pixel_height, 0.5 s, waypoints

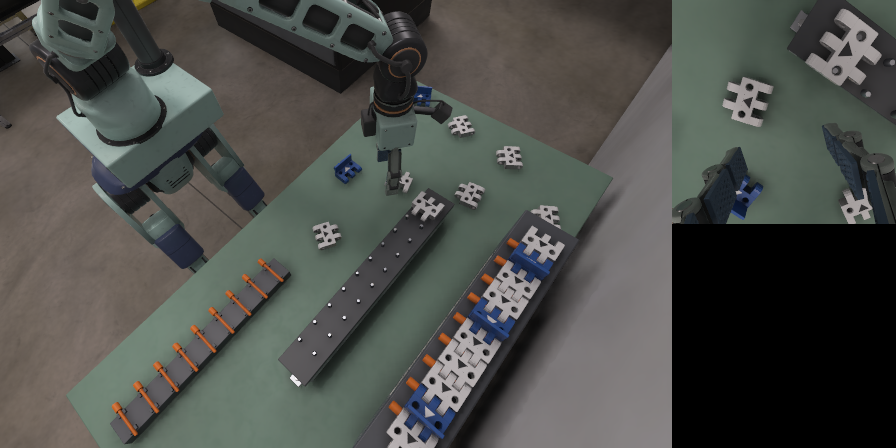R 60 599 438, 0 100 0, 14 0 -99, 76. Base. Camera 708, -7 88 47, 100 8 0

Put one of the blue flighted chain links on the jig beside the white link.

R357155095500586500500 B500500500
